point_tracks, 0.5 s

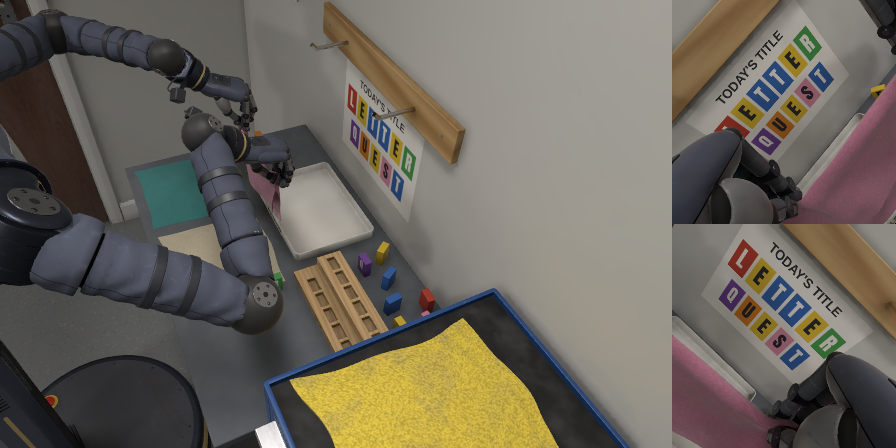R -127 -98 1104, 14 62 77, 80 -53 28, 0, tips 16 41 123, 22 53 126, 3 47 126, -13 47 122, -27 49 109. L -214 -229 1222, 14 62 77, -98 20 2, 0, tips 14 -45 124, 22 -53 127, 2 -51 126, -12 -47 122, -28 -49 109. Base. Camera 1011, 4 -69 -72
0: (259.6, 132.5, 1.011)
1: (270.2, 178.3, 1.101)
2: (278.2, 173.5, 1.106)
3: (0.016, 0.041, 0.123)
4: (0.022, 0.053, 0.126)
5: (0.003, 0.047, 0.126)
6: (-0.013, 0.047, 0.122)
7: (-0.027, 0.049, 0.109)
10: (226.3, 80.6, 1.129)
11: (237.8, 124.5, 1.222)
12: (246.3, 122.7, 1.222)
13: (0.014, -0.045, 0.124)
14: (0.022, -0.053, 0.127)
15: (0.002, -0.051, 0.126)
16: (-0.012, -0.047, 0.122)
17: (-0.028, -0.049, 0.109)
base: (0.000, 0.000, 0.000)

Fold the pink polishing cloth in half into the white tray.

0: (277.2, 135.1, 1.061)
1: (290.7, 176.5, 1.153)
2: (297.9, 171.2, 1.157)
3: (0.021, 0.079, 0.101)
4: (0.018, 0.026, 0.113)
5: (0.006, 0.036, 0.119)
7: (-0.028, 0.049, 0.109)
10: (243.3, 86.2, 1.179)
11: (257.5, 126.1, 1.274)
12: (265.5, 123.7, 1.273)
13: (0.021, -0.085, 0.099)
14: (0.018, -0.026, 0.113)
15: (0.005, -0.038, 0.119)
16: (-0.012, -0.048, 0.122)
17: (-0.027, -0.050, 0.110)
